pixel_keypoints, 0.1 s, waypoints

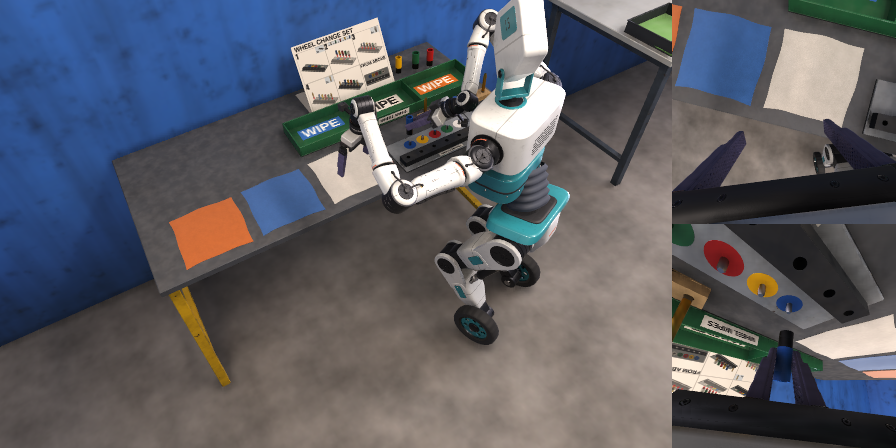R 291 -389 2064, -68 18 71, -42 69 -58, 24. L 62 -216 1826, -7 54 84, 64 -62 46, 128. Base. Camera 2264, -8 -65 -76

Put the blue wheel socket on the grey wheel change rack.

R599343508574354502573359509 L520370500530388500503423500 B500500500
